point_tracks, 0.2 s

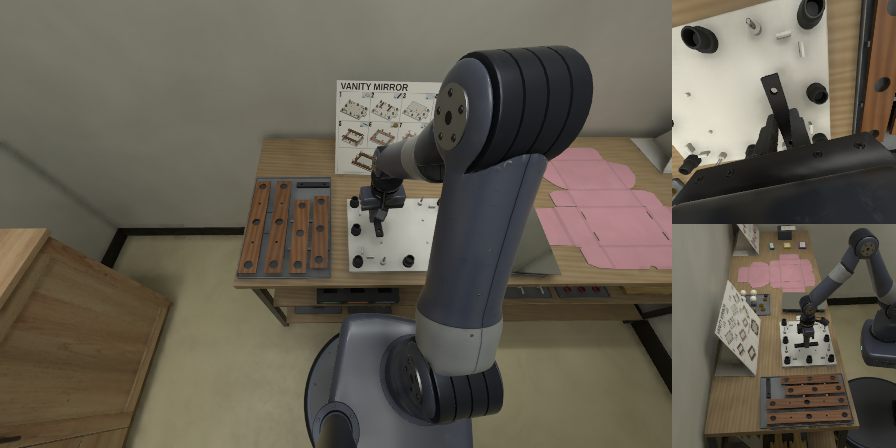R 119 -19 759, -1 53 85, -100 8 -6, 19. Base. Camera 1515, 0 -53 -85
0: (382.4, 190.5, 0.657)
1: (382.4, 216.0, 0.760)
2: (369.2, 217.0, 0.758)
base: (0.000, 0.000, 0.000)

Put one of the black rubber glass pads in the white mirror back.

0: (386.3, 198.7, 0.672)
1: (382.7, 223.2, 0.774)
2: (375.9, 223.2, 0.774)
